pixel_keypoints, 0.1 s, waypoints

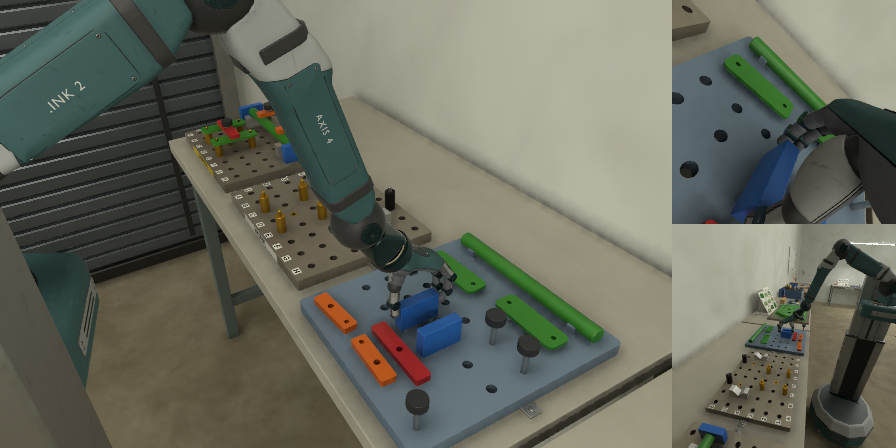R 136 129 896, 6 84 55, 88 -30 36, 71, tips 15 4 125, 24 90 125, 7 90 125. Base. Camera 1529, -6 -84 -54

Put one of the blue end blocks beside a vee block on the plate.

R582499478561603482600580477t501519499i499489500m500489499 B500500500
